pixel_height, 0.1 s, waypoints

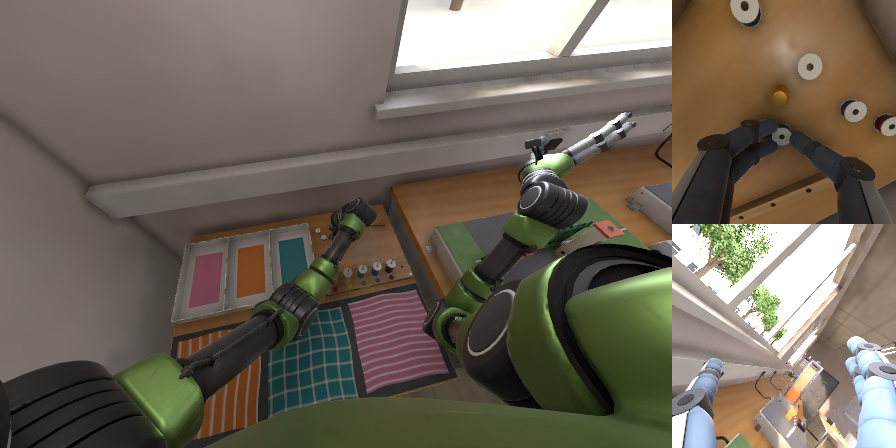R 550 304 461, 69 -36 62, 22 -72 -66, 126, tips 0 -75 146, 12 74 147, -12 74 147. L 22 777 468, 1 100 0, -81 0 58, 11, tips 0 14 144, 12 -14 146, -12 -13 145. Base. Head -10 55. Camera 791, 0 82 57, 100 0 0

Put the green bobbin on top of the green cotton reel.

R576134486t500500500i500500500m500500500 L341237017500500500489t500494498i500505499m500504499 B500500500 E502500
